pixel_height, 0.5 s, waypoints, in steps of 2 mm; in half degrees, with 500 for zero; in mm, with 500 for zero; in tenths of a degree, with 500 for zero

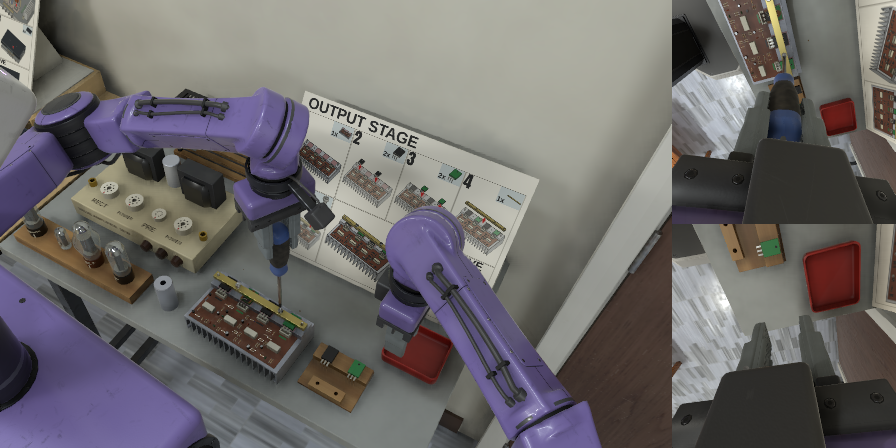R 124 738 424, 0 100 0, 53 0 85, 30. L -55 660 525, 0 100 0, 85 0 52, 29. Base. Camera 1709, 3 76 65, 100 -4 0

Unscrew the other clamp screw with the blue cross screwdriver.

R401335485500500500500 L276246519499463499471 B500500500
